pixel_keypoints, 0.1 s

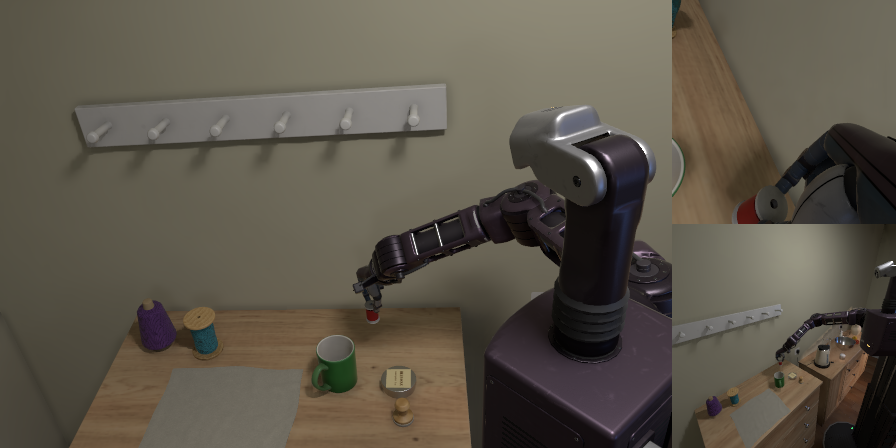R 73 162 1381, 11 83 55, -43 -46 77, 14, tips 13 20 104, 12 55 106, 6 37 54, -8 34 49, -18 33 44. Camera 1059, -11 -83 -55

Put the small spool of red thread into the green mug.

R509560483517634487513626480t500509498i501491498m500500500r499501499l500501500
